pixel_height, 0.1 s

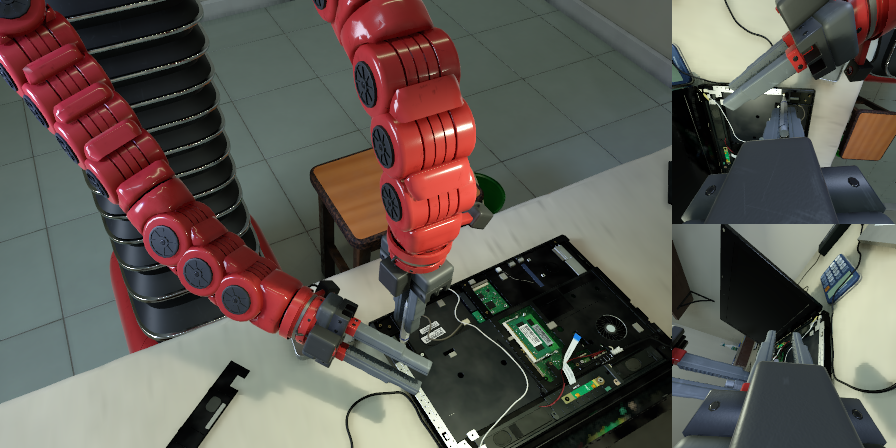R 91 651 327, 88 16 -44, -31 91 -29, 24. L 85 638 399, 0 100 1, -58 -1 82, 10. Camera 763, -1 75 66, 100 1 0

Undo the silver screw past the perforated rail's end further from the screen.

R415374112500500500500 L405319120500457499490
